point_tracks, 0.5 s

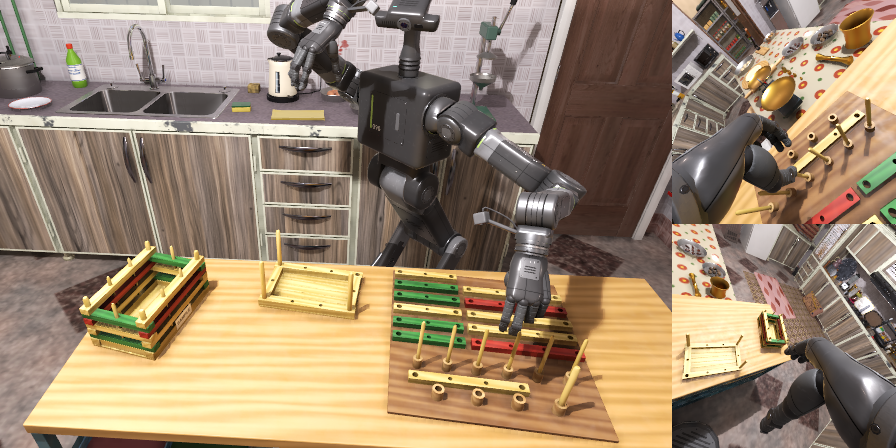R -40 -355 1119, -1 84 54, -78 33 -54, 96, tips 15 -12 123, 21 106 124, 4 106 125, -13 107 122, -28 104 102. L 340 189 893, -2 84 54, 29 -51 81, 29, tips 14 -24 124, 24 -68 125, 6 -69 125, -10 -40 66, -21 -39 60. Base. Camera 806, 2 -84 -54
0: (318.8, 27.9, 1.054)
1: (337.1, 76.3, 1.150)
2: (299.9, 83.8, 1.088)
3: (0.015, -0.012, 0.123)
4: (0.021, 0.106, 0.124)
5: (0.004, 0.106, 0.125)
6: (-0.013, 0.107, 0.122)
7: (-0.028, 0.104, 0.102)
10: (521.8, 270.9, 0.828)
11: (506.6, 310.2, 0.913)
12: (507.1, 327.1, 0.873)
13: (0.014, -0.024, 0.124)
14: (0.024, -0.068, 0.125)
15: (0.006, -0.069, 0.125)
16: (-0.010, -0.040, 0.066)
17: (-0.021, -0.039, 0.060)
base: (0.000, 0.000, 0.000)

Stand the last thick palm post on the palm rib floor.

0: (318.7, 27.9, 1.054)
1: (337.0, 76.3, 1.150)
2: (299.8, 83.8, 1.087)
10: (599.7, 305.1, 0.759)
11: (571.5, 343.6, 0.844)
12: (583.8, 364.9, 0.803)
13: (0.015, -0.024, 0.124)
17: (-0.021, -0.039, 0.059)
